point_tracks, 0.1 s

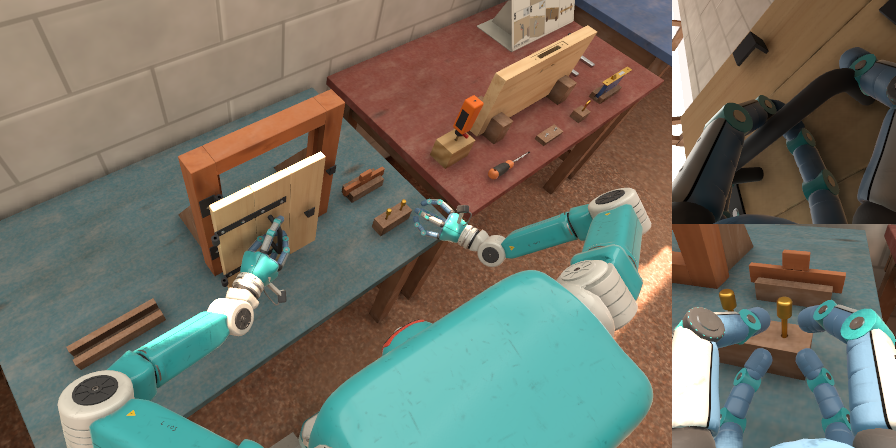R 230 -33 1247, -79 -47 38, 43 0 90, 29, tips 0 -21 123, 21 0 123, 0 21 123, -21 0 123. L -125 22 1015, 38 -74 56, -13 55 82, 91, tips 0 52 122, 5 0 122, 0 -53 122, -2 0 123. Camera 1078, 11 -55 -83
0: (460.0, 232.0, 1.201)
1: (417.7, 210.5, 1.225)
2: (422.6, 211.0, 1.270)
3: (0.000, -0.021, 0.123)
4: (0.021, 0.000, 0.123)
5: (0.000, 0.021, 0.123)
6: (-0.021, 0.000, 0.123)
10: (252.3, 277.0, 0.949)
11: (277.7, 246.1, 1.061)
12: (278.9, 218.9, 0.970)
13: (0.000, 0.052, 0.122)
14: (0.005, 0.000, 0.122)
15: (0.000, -0.053, 0.122)
16: (-0.002, 0.000, 0.123)

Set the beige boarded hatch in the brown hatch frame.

0: (460.2, 232.1, 1.201)
1: (417.9, 210.5, 1.225)
2: (422.7, 210.9, 1.269)
4: (0.022, 0.000, 0.123)
5: (0.000, 0.022, 0.123)
6: (-0.022, 0.000, 0.123)
10: (266.1, 263.5, 0.968)
11: (289.5, 232.6, 1.074)
12: (291.9, 208.8, 0.994)
13: (0.000, 0.013, 0.113)
14: (-0.031, 0.000, 0.083)
15: (0.000, -0.005, 0.112)
16: (0.037, 0.000, 0.079)
